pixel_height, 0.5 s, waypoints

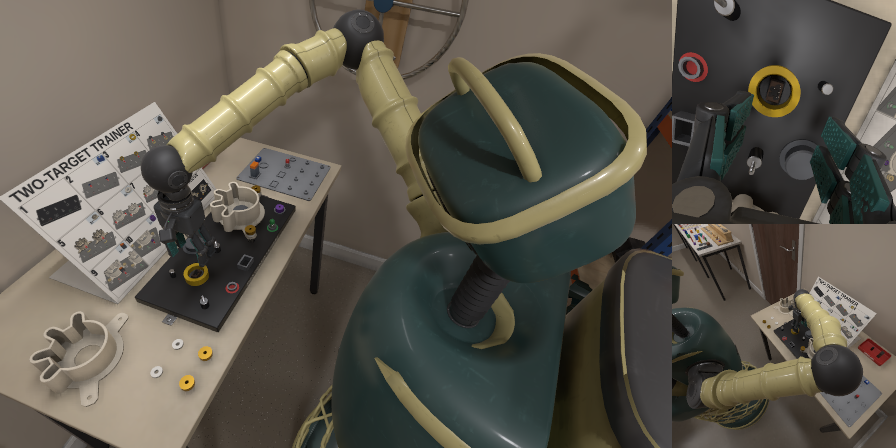R -275 650 537, 0 100 1, -95 0 31, 66. Base. Camera 737, 7 70 71, 100 -9 0

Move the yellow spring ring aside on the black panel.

R192260079500500500500 B500500500
